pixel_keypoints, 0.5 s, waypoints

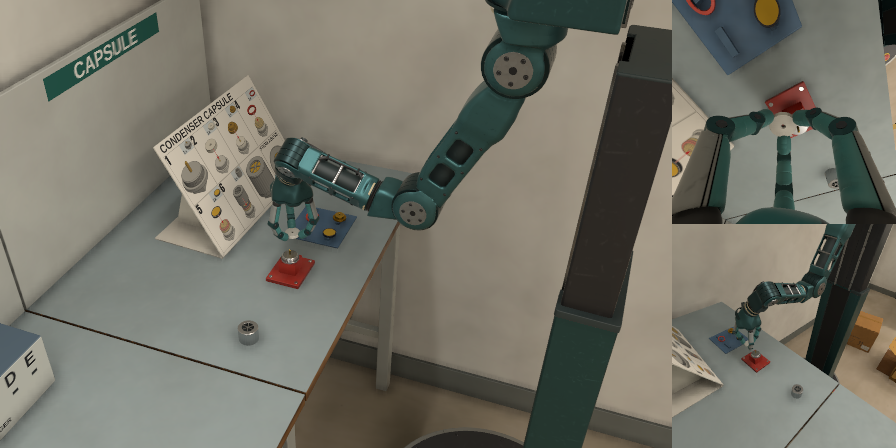R -97 15 1635, 0 81 59, 18 58 -80, 28, tips 0 -23 152, 18 10 152, -20 11 153. Base. Camera 1056, 0 -81 -58

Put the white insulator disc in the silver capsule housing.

R452461485453521482455534489t500505498i494496497m507495496 B500500500
